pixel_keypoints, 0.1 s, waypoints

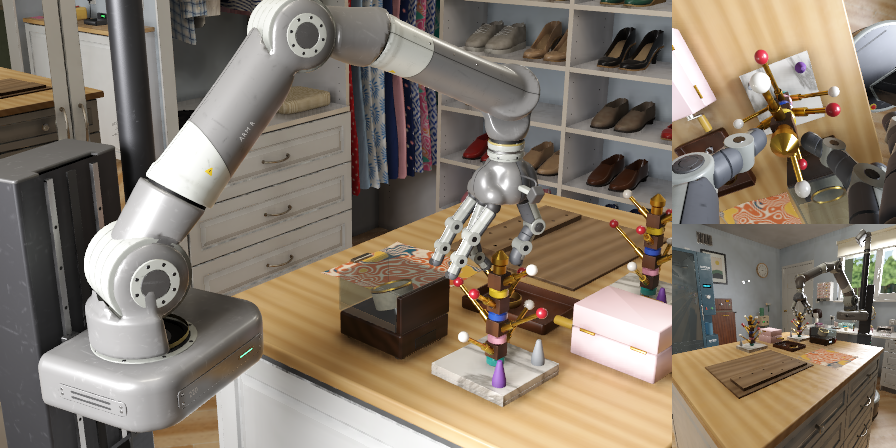R 281 54 1581, 2 94 35, -94 13 -31, 36, tips 0 -31 176, 30 106 171, 0 28 178, -30 106 170. Base. Camera 823, -2 -94 -34

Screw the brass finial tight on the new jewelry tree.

R666446500678541500646549499t500499500i500511493r500508494 B500500500
